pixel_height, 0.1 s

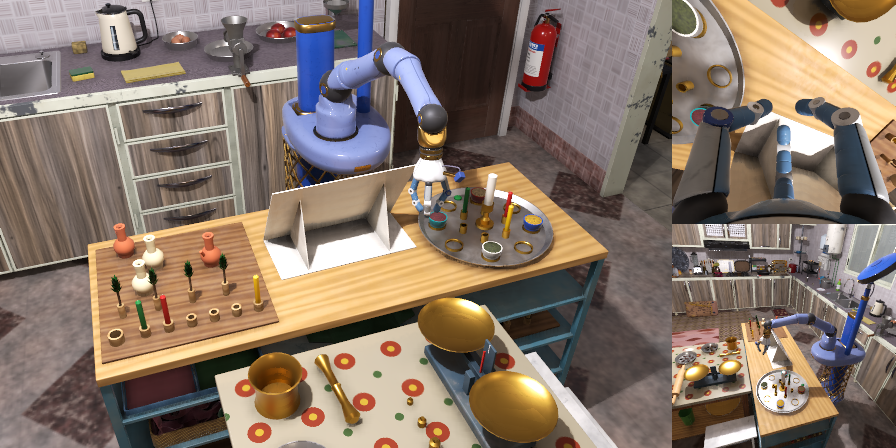R 250 976 1401, 2 98 -18, -95 -4 -32, 31, tips 0 -24 146, 20 12 146, -21 12 146. Base. Camera 1176, 0 59 81, 100 0 0

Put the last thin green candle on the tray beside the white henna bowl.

R427208200500500500499t500500500i500500500m500500500 B500496500
